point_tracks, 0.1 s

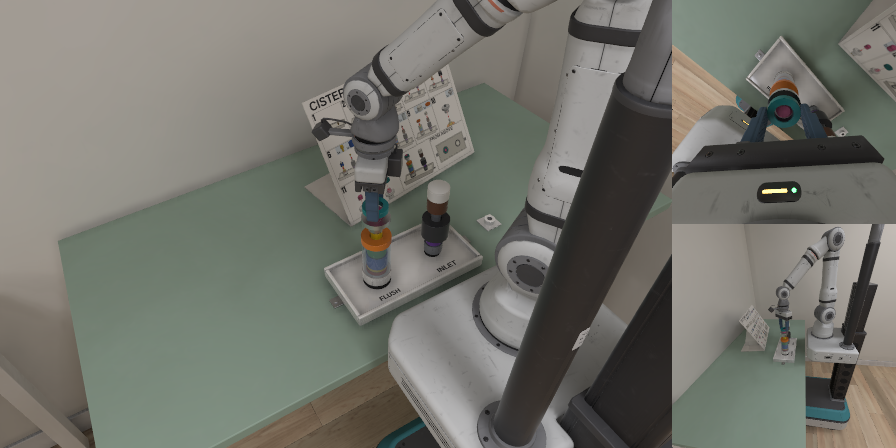R 69 -36 885, 7 71 70, 20 -70 68, 47. Base. Camera 1627, -7 -71 -70
0: (373.3, 147.7, 0.800)
1: (371.2, 215.8, 0.862)
2: (376.8, 190.4, 0.908)
base: (0.000, 0.000, 0.000)

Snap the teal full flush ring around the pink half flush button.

0: (373.3, 150.8, 0.805)
1: (371.7, 216.4, 0.870)
2: (376.5, 194.7, 0.909)
